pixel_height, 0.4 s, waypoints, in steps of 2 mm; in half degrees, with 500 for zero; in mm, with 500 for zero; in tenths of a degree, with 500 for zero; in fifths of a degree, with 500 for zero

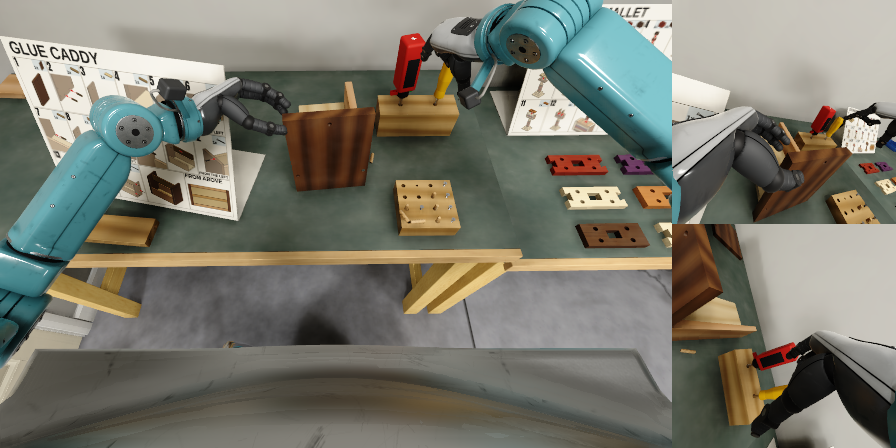R 195 337 478, 21 91 34, -55 -18 81, 69, tips 16 -10 124, 15 104 124, 6 44 75. L -95 356 398, 89 45 0, 3 -4 -100, 43, tips 15 -18 124, 21 -76 125, 4 -76 125. Base. Head 0 62. Camera 1365, 0 88 47, 100 0 0

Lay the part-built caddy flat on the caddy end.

R443102498504480491488t500509500i500491501m500500500 L290119501500500500501t500500500i500500500m500500500 B500500500
